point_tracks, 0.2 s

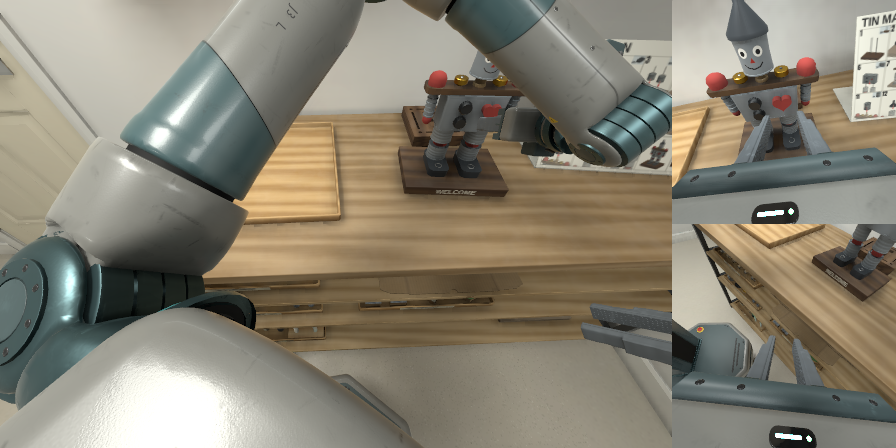R 392 147 394, -48 4 87, 73 -53 43, 33. L 329 -203 537, 5 -36 93, 100 4 -4, 49. Base. Head 36 51. Camera 1265, 0 -63 -78
0: (745.3, 352.7, 0.289)
1: (591.8, 334.0, 0.383)
2: (602.4, 309.7, 0.405)
10: (535.5, 124.4, 0.425)
11: (514.0, 123.9, 0.536)
12: (479.6, 123.0, 0.538)
base: (0.000, 0.000, 0.000)
head: (0.634, 0.888)

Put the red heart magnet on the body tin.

0: (744.7, 352.4, 0.290)
1: (591.5, 333.9, 0.383)
2: (602.1, 309.6, 0.406)
10: (536.9, 144.3, 0.421)
11: (514.7, 139.8, 0.532)
12: (480.0, 138.8, 0.534)
